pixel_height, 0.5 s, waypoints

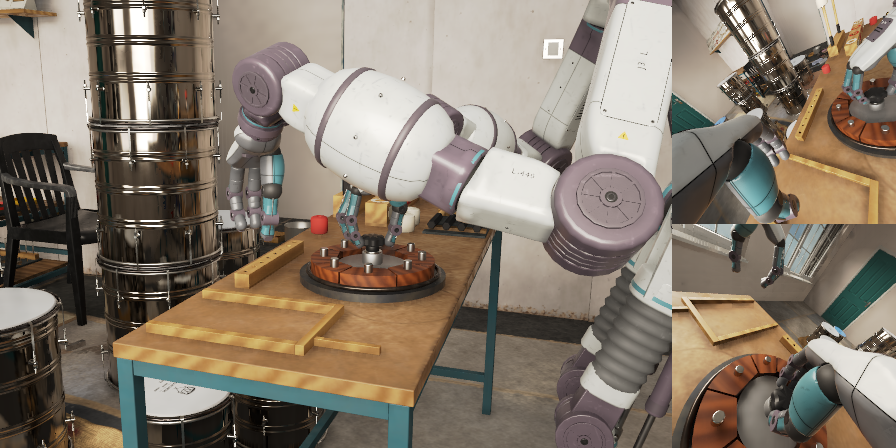R 75 303 1235, 0 100 -1, -100 0 -6, 40, tips 26 29 153, 34 87 154, 9 91 155. L -122 225 1005, 0 100 0, 49 0 -87, 57, tips 21 -19 153, 34 -96 155, 9 -97 155. Camera 390, 0 22 98, 100 -1 0

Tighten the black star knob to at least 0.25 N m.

R373236086500500500511t497494500i499507500m500504500 L256222165500500500499t500501500i500500500m500500500
